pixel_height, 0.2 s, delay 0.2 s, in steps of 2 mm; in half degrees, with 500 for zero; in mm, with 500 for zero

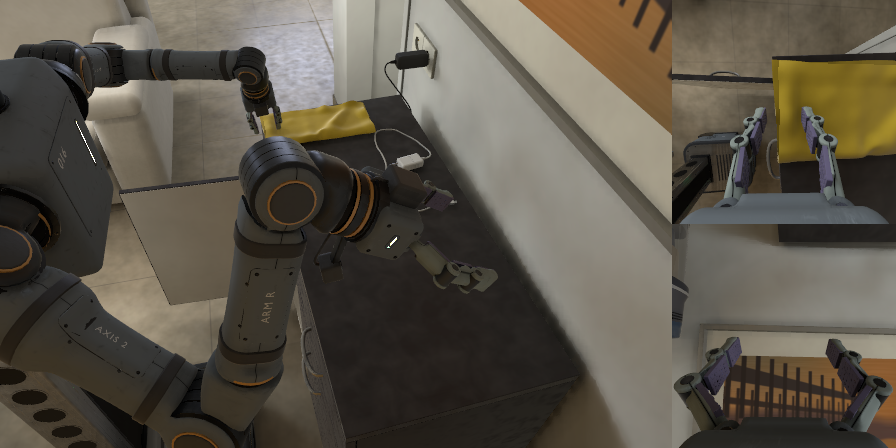R 138 406 358, 83 53 18, -22 1 98, 106. L -198 773 1096, 2 94 34, 97 -10 21, 47. Camera 1671, -1 73 69, 100 1 0

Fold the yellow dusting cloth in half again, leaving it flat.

R466238633 L269124448500500499471
